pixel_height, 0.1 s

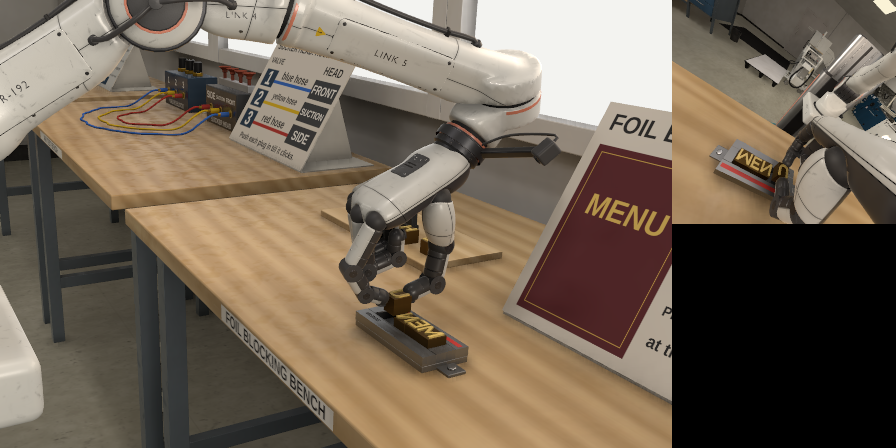R 78 358 859, -5 100 -3, -92 -6 -40, 9, tips 23 44 154, 25 86 156, 9 64 89, -15 61 79, -31 60 72. Camera 393, 1 29 96, 100 -3 0

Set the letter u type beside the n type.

R391308029500500500491t501506498i501494498m500500500r500500500l501500500
